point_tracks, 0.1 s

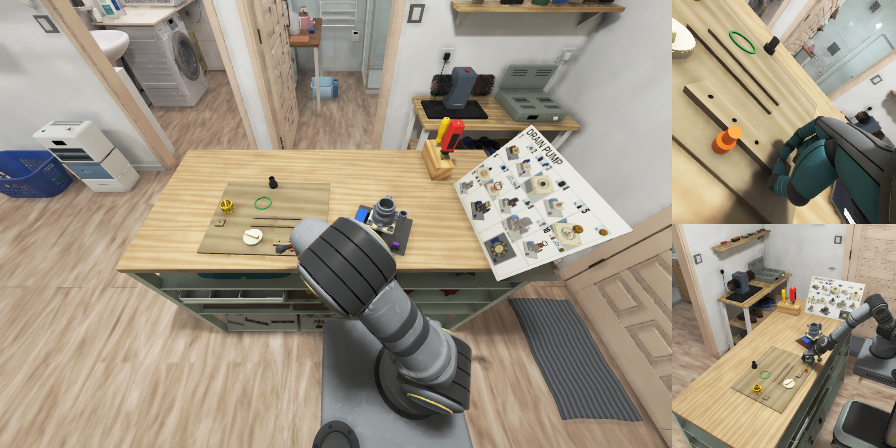R -82 59 779, 0 56 83, 3 -83 56, 0, tips 15 29 90, 16 46 92, 6 37 58. Base. Head 0 53. Camera 675, 0 -60 -80
0: (307.0, 220.2, 0.680)
1: (310.1, 243.6, 0.774)
2: (310.7, 238.3, 0.785)
3: (0.015, 0.029, 0.090)
4: (0.016, 0.046, 0.092)
5: (0.006, 0.037, 0.058)
base: (0.000, 0.000, 0.000)
head: (-0.001, 0.924)

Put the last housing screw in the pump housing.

0: (306.9, 219.7, 0.678)
1: (310.0, 243.3, 0.771)
2: (310.6, 238.0, 0.783)
3: (0.015, 0.031, 0.090)
4: (0.016, 0.043, 0.091)
head: (0.001, 0.924)
